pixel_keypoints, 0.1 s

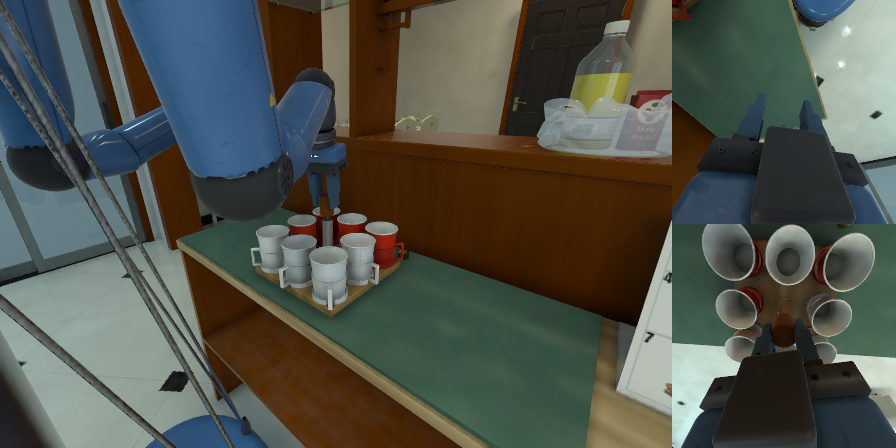R -22 -52 664, 9 87 48, 89 15 -43, 31. L -312 -68 795, 2 92 39, -98 10 -19, 50. Base. Camera 393, -2 -92 -38

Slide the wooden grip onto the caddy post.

R483386502480465500497468505 L373391500 B500500500
